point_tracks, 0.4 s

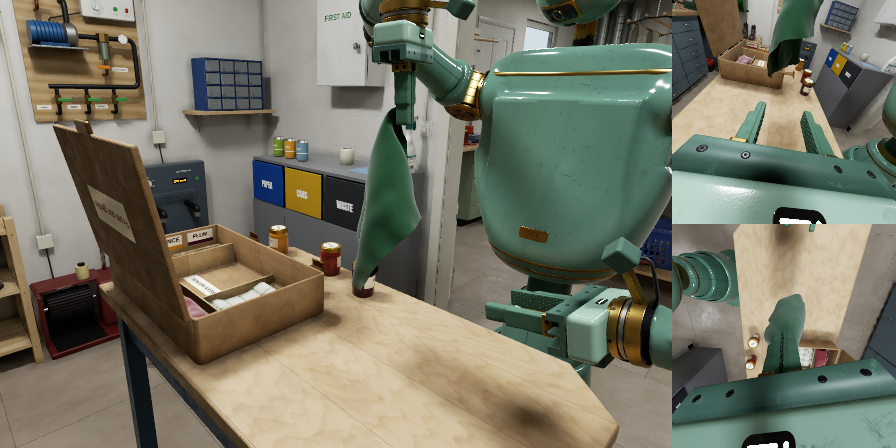R 101 -157 627, 5 96 26, -50 25 -83, 2. L 219 102 543, -62 -4 78, 78 -18 61, 50. Base. Camera 438, 1 -95 -30
0: (403.8, 26.5, 0.596)
1: (406.9, 115.3, 0.636)
2: (401.5, 115.9, 0.618)
10: (615.8, 325.1, 0.449)
11: (522.3, 296.1, 0.564)
12: (492.9, 312.2, 0.521)
base: (0.000, 0.000, 0.000)

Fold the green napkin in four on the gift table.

0: (407.0, 26.7, 0.602)
1: (410.5, 114.8, 0.638)
2: (402.2, 115.2, 0.625)
10: (629.3, 308.2, 0.455)
11: (530.6, 282.7, 0.567)
12: (504.7, 298.8, 0.522)
